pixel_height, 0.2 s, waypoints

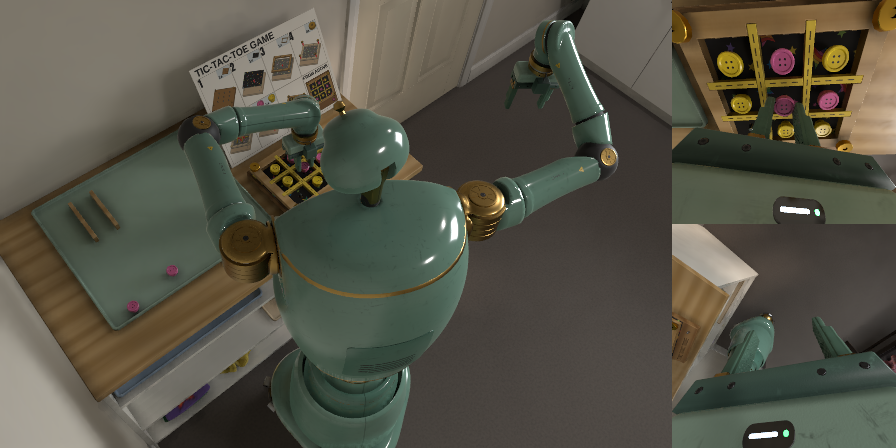R 538 1092 1056, 0 100 1, 100 0 6, 75. L -17 1317 1010, 0 100 0, 89 0 46, 27. Base. Camera 1386, 5 85 53, 100 -5 0

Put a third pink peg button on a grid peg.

R523102294 L303164066500500500494 B500500500
